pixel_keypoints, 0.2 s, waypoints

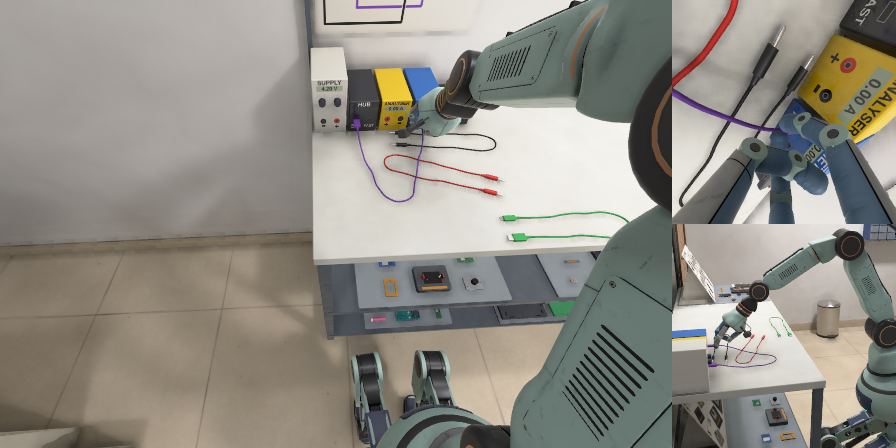R 213 -244 652, -2 -11 99, -2 -99 -11, 14, tips 0 28 100, 9 -1 146, -8 -1 146. Base. Camera 451, 0 -55 -84

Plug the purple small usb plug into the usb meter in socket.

R604328507584363506585336504t500500501i495513501m506513502 B499500500
